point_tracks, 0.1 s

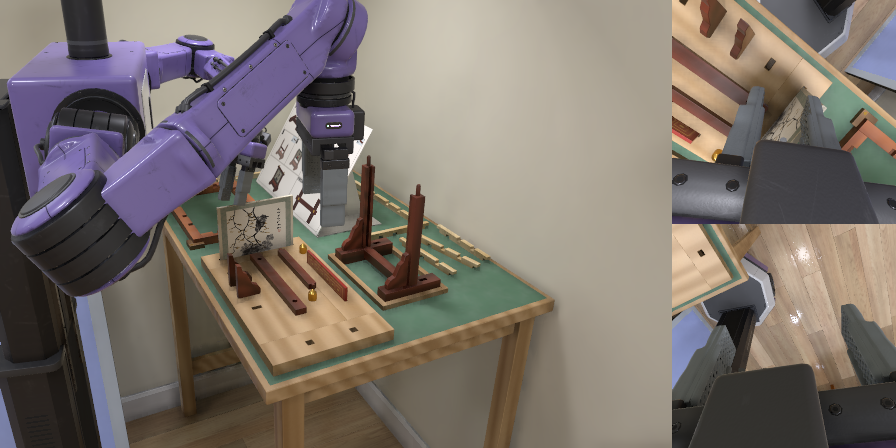R -17 -31 747, -3 91 42, 24 42 -88, 94. L -218 -56 1261, -22 97 14, -82 -26 50, 34. Base. Camera 653, 3 -90 -43
0: (323.1, 102.8, 0.696)
1: (311.9, 181.7, 0.797)
2: (332.4, 216.7, 0.697)
10: (242.7, 140.2, 1.244)
11: (222.1, 193.3, 1.275)
12: (241.0, 199.4, 1.248)
base: (0.000, 0.000, 0.000)

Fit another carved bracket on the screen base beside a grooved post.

0: (322.5, 103.5, 0.694)
1: (311.3, 182.5, 0.795)
2: (331.9, 217.9, 0.695)
10: (242.5, 140.3, 1.243)
11: (221.9, 193.4, 1.274)
12: (240.8, 199.6, 1.246)
base: (-0.001, 0.000, -0.083)
